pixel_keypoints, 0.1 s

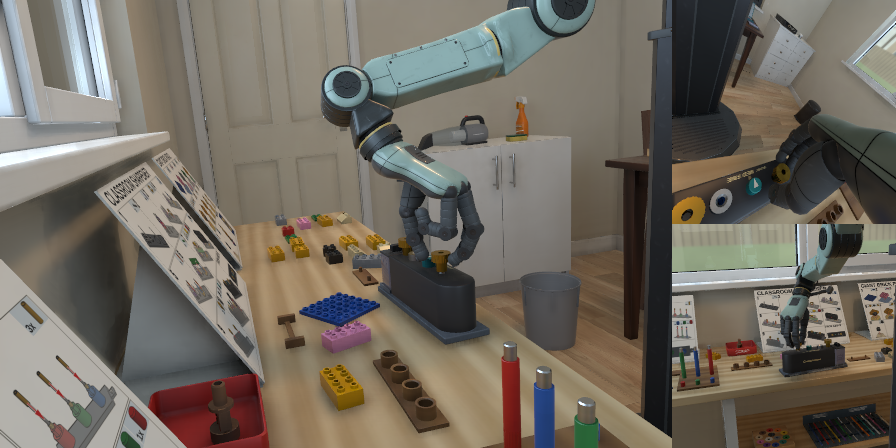R 150 38 759, 10 97 21, 85 3 -53, 34, tips 19 30 149, 31 83 150, 8 82 150, -14 48 80. Base. Camera 325, -9 -97 -21

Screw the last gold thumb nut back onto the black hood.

R597415500587536497616540503t500504500i500495500m500495500r500500500 B500500500
